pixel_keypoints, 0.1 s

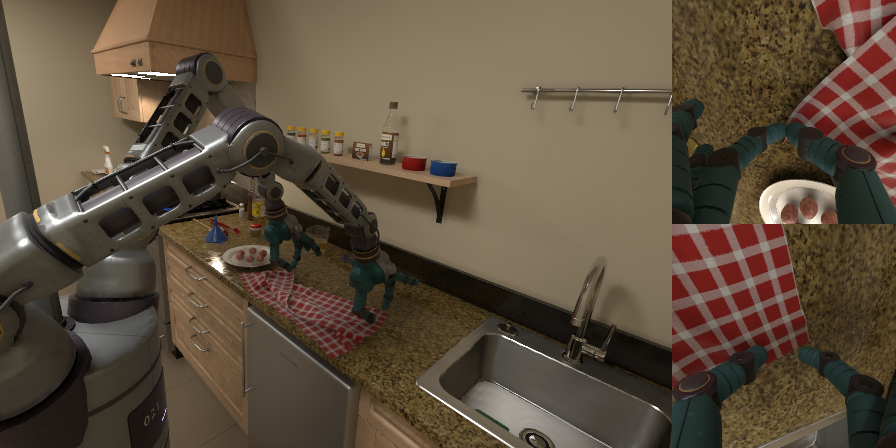R 141 288 1180, 20 83 52, 70 -50 51, 44, tips 0 -39 233, 37 164 207, 0 33 234, -37 164 207. L -190 168 1486, 16 85 50, -70 46 -56, 0, tips 0 17 232, 37 -124 232, 0 -9 235, -37 -124 232. Camera 669, 7 -95 -31

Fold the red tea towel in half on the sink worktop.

R539585511539633511552612514t500494502i500500500m500500500 L448523501453559501456556501t500489495i500500500m500518492
